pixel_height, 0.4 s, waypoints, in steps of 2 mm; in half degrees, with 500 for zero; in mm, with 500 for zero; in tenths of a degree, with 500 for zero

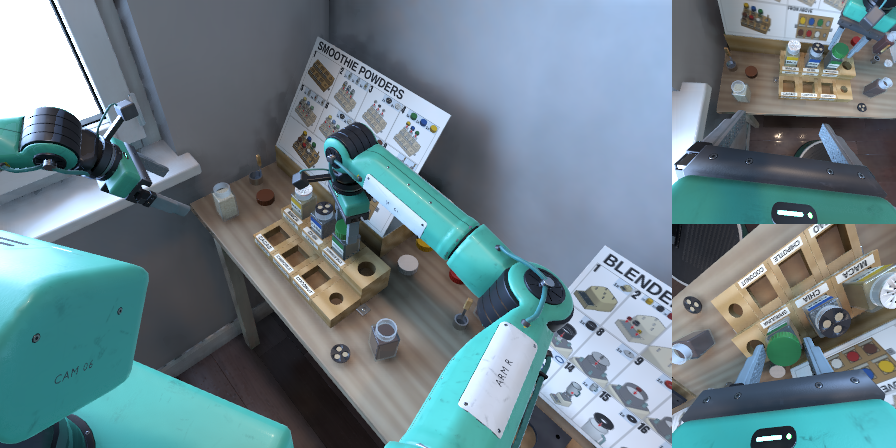R 35 679 590, 0 100 0, -32 0 95, 57. L -294 557 571, 52 79 33, 53 0 -85, 110. Base. Camera 1624, 2 75 66, 100 -2 0

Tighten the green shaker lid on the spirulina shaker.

R345226472500403499500 L170188533 B500500500
